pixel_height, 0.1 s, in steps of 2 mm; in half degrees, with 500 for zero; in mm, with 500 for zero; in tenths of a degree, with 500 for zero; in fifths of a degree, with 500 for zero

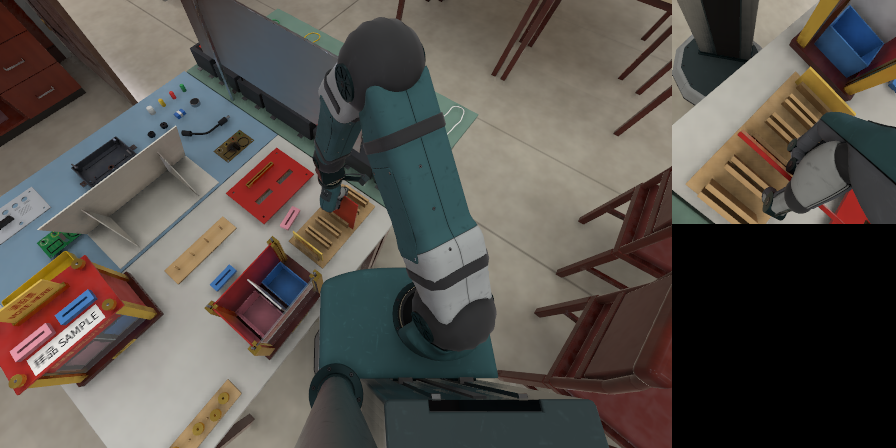R 18 793 439, 38 80 47, -50 60 -62, 0, tips 15 28 123, 19 35 67, 5 40 64. Base. Head 0 66. Camera 1717, 0 91 41, 100 0 0

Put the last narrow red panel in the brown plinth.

R341198462t503522496i500500500m500500500
